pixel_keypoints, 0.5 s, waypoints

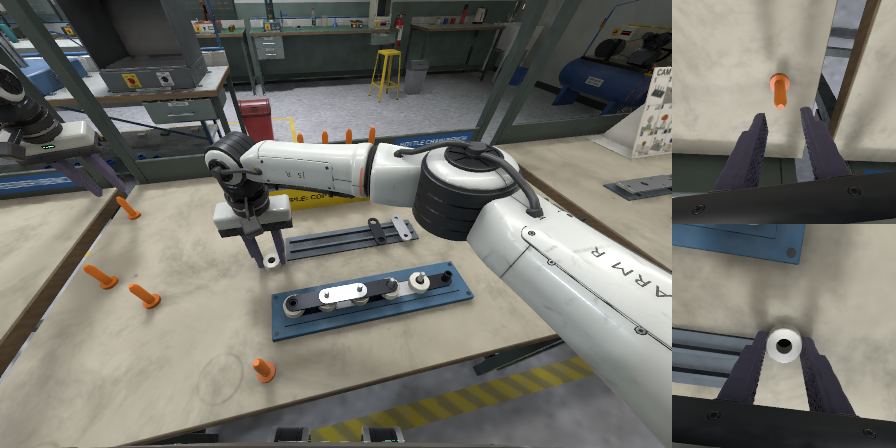R -149 82 517, 0 69 73, -98 15 -14, 38. L -579 -92 570, -11 50 86, -90 31 -30, 38. Base. Camera 450, 0 -69 -72

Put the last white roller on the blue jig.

R420469412446528427423534428 L230391500259450501287441500 B500500500
